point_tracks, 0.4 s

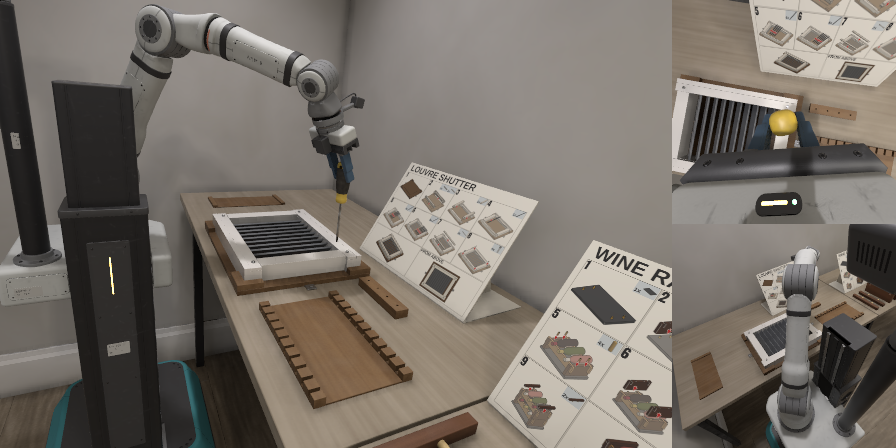R 17 -117 932, 24 79 56, 66 29 -70, 33. Base. Camera 445, 9 -94 -32
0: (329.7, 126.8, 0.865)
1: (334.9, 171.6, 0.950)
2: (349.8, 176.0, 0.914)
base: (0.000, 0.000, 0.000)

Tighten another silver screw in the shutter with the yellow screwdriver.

0: (312.1, 126.3, 0.833)
1: (319.2, 173.0, 0.913)
2: (326.3, 174.5, 0.903)
